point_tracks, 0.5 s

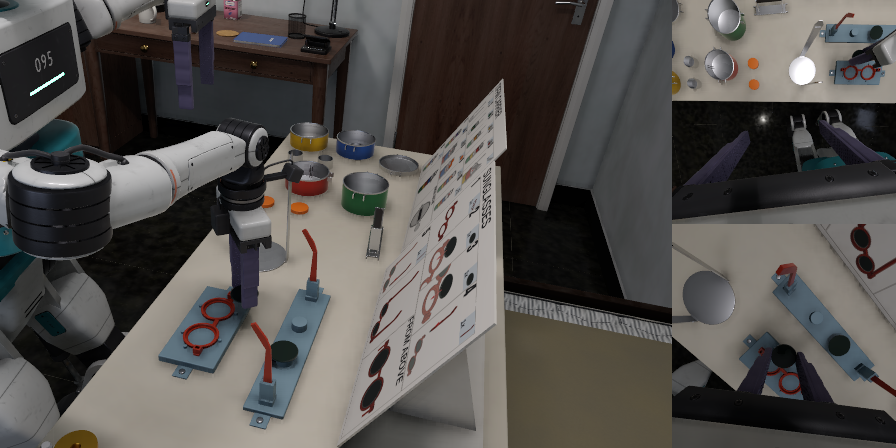R -149 107 932, -7 85 53, 42 50 -76, 44. L -255 -248 1055, -8 85 53, -7 52 -85, 128. Camera 659, 8 -85 -53
0: (242.1, 226.3, 0.869)
1: (237.7, 277.3, 0.956)
2: (249.5, 300.7, 0.908)
10: (193.0, 20.7, 0.992)
11: (184.5, 101.9, 0.992)
12: (206.8, 75.9, 1.118)

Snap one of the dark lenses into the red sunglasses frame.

0: (215.5, 233.0, 0.883)
1: (213.1, 283.1, 0.969)
2: (222.8, 305.2, 0.923)
10: (192.9, 20.9, 0.992)
11: (184.4, 102.1, 0.992)
12: (206.8, 76.0, 1.118)
